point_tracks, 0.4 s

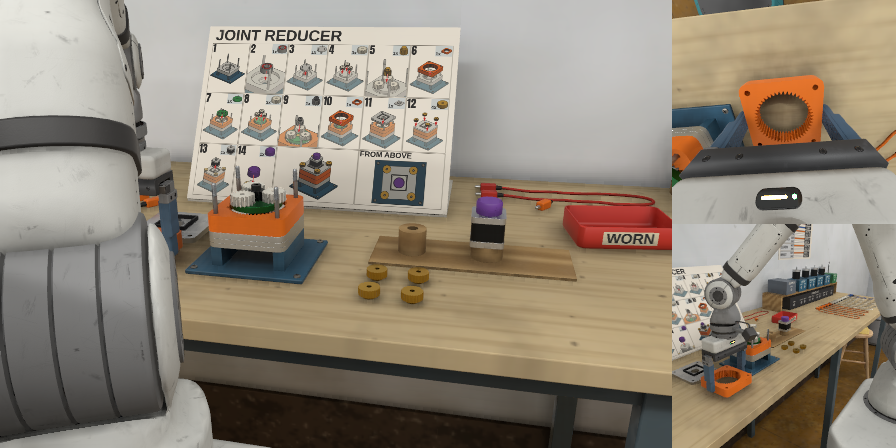R -258 25 811, 1 94 35, -97 -7 22, 97. Base. Camera 334, -1 -94 -35
0: (118.1, 149.7, 0.769)
1: (173.0, 246.2, 0.798)
2: (88.8, 239.1, 0.823)
base: (0.000, 0.000, 0.000)

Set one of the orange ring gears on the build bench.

0: (118.3, 151.6, 0.769)
1: (171.4, 248.0, 0.798)
2: (90.6, 240.9, 0.823)
